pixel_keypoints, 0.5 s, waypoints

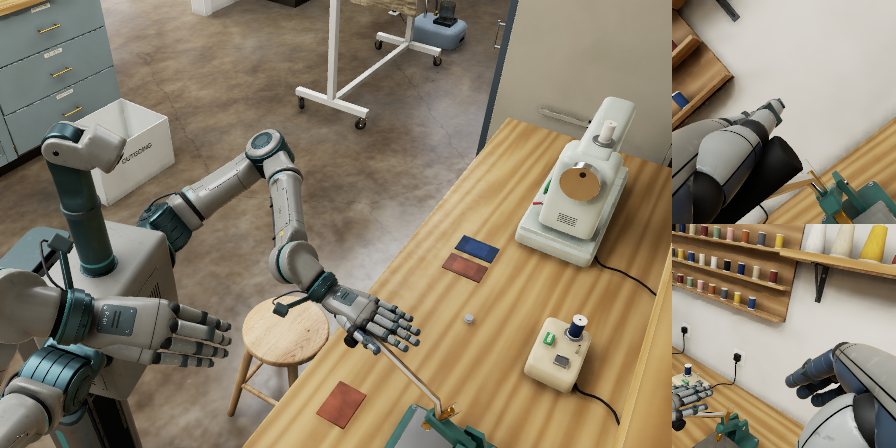R -197 139 793, 34 36 87, 94 -4 -35, 93, tips 15 -10 122, 21 103 119, 4 105 123, -13 105 119, -28 101 98. L 66 238 1133, 39 85 37, -76 6 65, 26, tips 55 -104 74, 26 -140 92, 5 -150 97, -18 -141 93, -39 -120 81. Camera 1148, 4 -76 -65

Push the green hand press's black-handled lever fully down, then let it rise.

R293625500 L484650578502719569518720574t501500500i500500500m500500500r500500500l500500499
